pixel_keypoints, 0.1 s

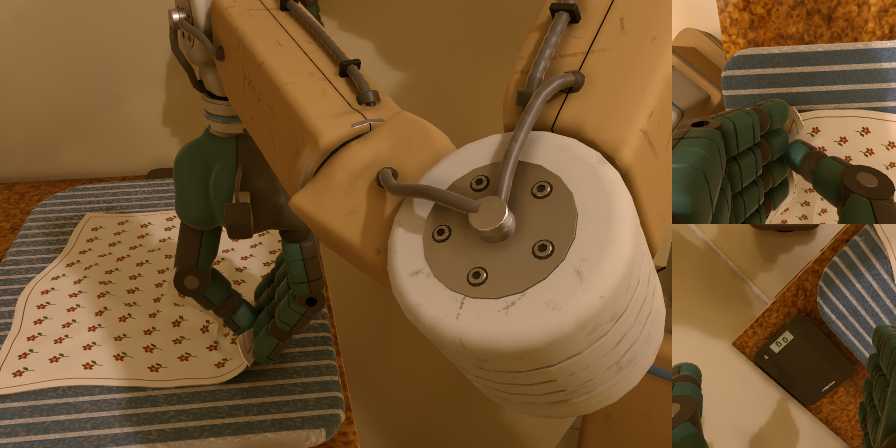R -91 -275 1065, 2 89 46, -62 37 -69, 156, tips 0 -96 181, 43 93 184, 14 93 184, -14 93 184, -43 93 184. L -71 79 658, 2 89 47, -100 5 -6, 0, tips 0 13 179, 43 -6 183, 14 -6 183, -14 -6 183, -43 -6 183. Camera 515, -1 -89 -46

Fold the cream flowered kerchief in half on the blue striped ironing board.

R433116500476205500395240500 L379399475381586477402584477t500477489i500510495m500510495r500510495l500510495
